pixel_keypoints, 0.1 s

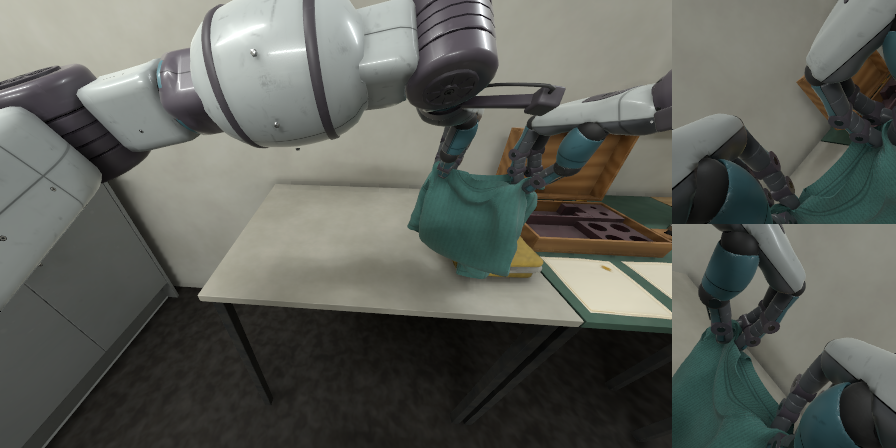R 345 -77 397, 12 62 77, -25 -73 63, 0, tips 26 51 152, 30 73 154, 5 58 153. L 215 -111 440, 13 61 78, -52 71 -47, 0, tips 23 -51 151, 32 -70 155, 6 -67 154. Base. Head 3 35. Camera 443, 0 -82 -57

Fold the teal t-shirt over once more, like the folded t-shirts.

R762335491711441497702431496t499527488i499481493m501493495 L648324466620424476622414478t502475489i497521491m501508495
